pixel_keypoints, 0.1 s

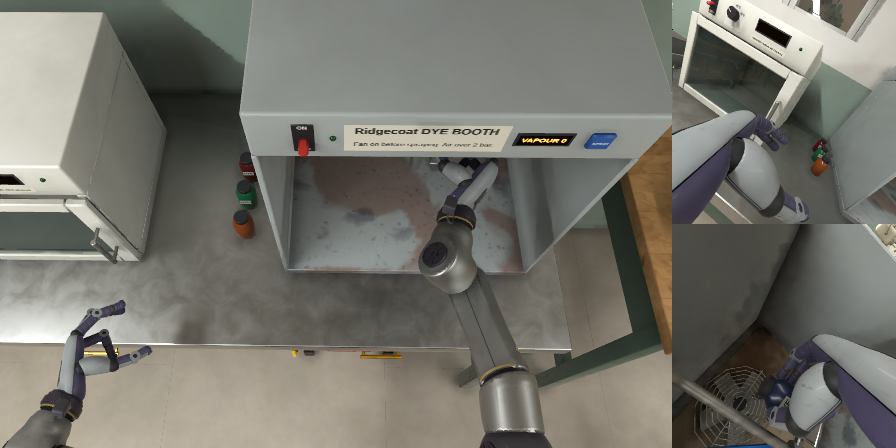R 214 -160 919, -35 -83 44, 94 -32 14, 40, tips 17 22 137, 25 78 138, 5 78 138, -11 27 71. L -387 199 951, 72 -33 61, 61 72 -33, 85, tips 16 0 137, 27 -102 138, 5 -102 138, -11 -31 88. Camera 1123, -1 -42 -91

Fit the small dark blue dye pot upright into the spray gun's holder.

R646448505604376506627364504t503534489i498481495m500481493r500500501 L228703500309692499280622501t500501500i500500500m500500500r500500500
